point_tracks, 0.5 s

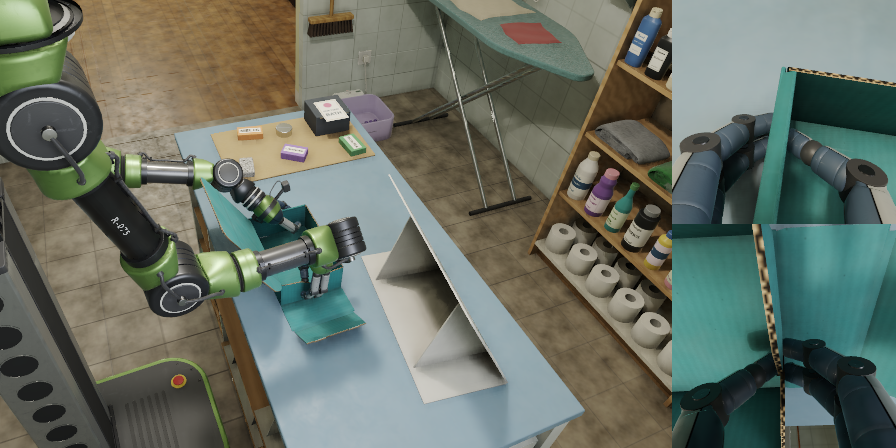R -65 154 1272, -23 76 61, 46 63 -63, 0, tips 0 -9 143, 12 5 145, -12 4 145. L -106 -3 1446, 56 31 77, 48 63 -61, 2, tips 0 6 141, 12 -13 146, -12 -14 148. Base. Camera 1025, 6 -72 -69
0: (317.6, 251.6, 1.199)
1: (305.1, 286.2, 1.278)
2: (308.8, 292.3, 1.266)
3: (0.000, -0.009, 0.143)
4: (0.012, 0.005, 0.145)
5: (-0.012, 0.004, 0.145)
10: (265.2, 207.0, 1.354)
11: (297.0, 224.7, 1.439)
12: (293.3, 219.3, 1.453)
13: (0.000, 0.006, 0.141)
14: (0.012, -0.013, 0.146)
15: (-0.012, -0.014, 0.148)
base: (0.000, 0.000, 0.000)

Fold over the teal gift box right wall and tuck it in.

0: (317.9, 252.6, 1.202)
1: (305.6, 287.1, 1.281)
2: (309.2, 293.2, 1.268)
3: (0.000, 0.017, 0.128)
4: (0.012, -0.017, 0.133)
5: (-0.012, -0.019, 0.132)
10: (283.0, 184.7, 1.374)
11: (296.6, 223.2, 1.439)
12: (293.5, 219.7, 1.454)
13: (0.000, -0.015, 0.128)
14: (0.012, 0.010, 0.135)
15: (-0.012, 0.014, 0.133)
